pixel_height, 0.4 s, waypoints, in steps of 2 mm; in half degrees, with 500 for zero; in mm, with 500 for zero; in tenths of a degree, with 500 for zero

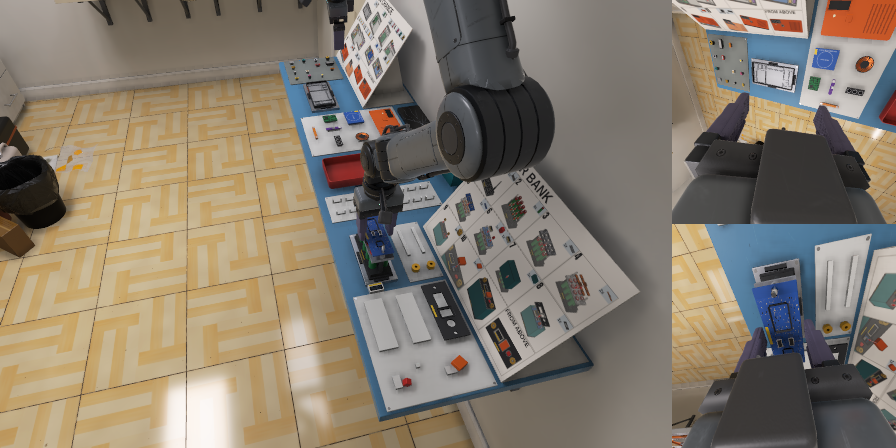R 87 699 633, 0 100 0, 97 0 24, 55. L 0 508 1246, 0 93 36, 12 35 -93, 94. Base. Camera 1622, 0 73 68, 100 0 0

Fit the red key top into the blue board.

R378227476502492503469 L336031557 B500500500
